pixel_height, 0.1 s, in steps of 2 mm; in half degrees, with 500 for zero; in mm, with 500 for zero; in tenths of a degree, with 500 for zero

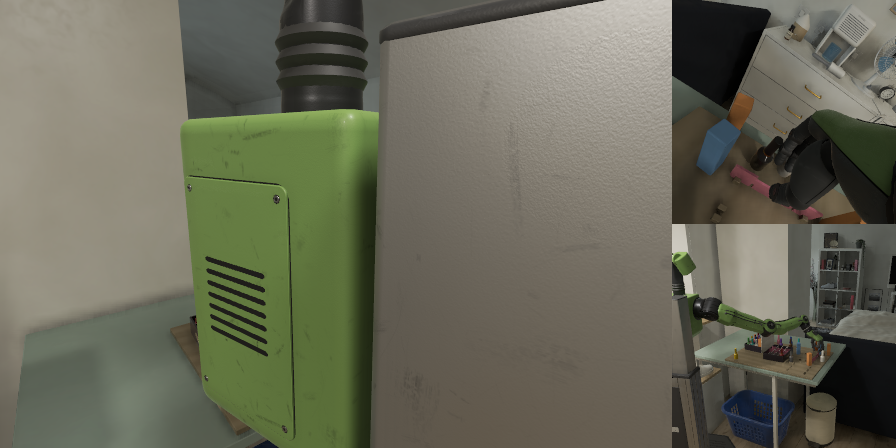R 109 411 1090, 0 100 2, 81 -1 59, 23, tips 15 28 125, 24 65 125, 6 66 125, -10 40 66. Base. Camera 1310, 0 22 98, 100 0 0

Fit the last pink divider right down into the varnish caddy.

R369275448500500500500t500501500i500500500m500500500r500500500 B500500500
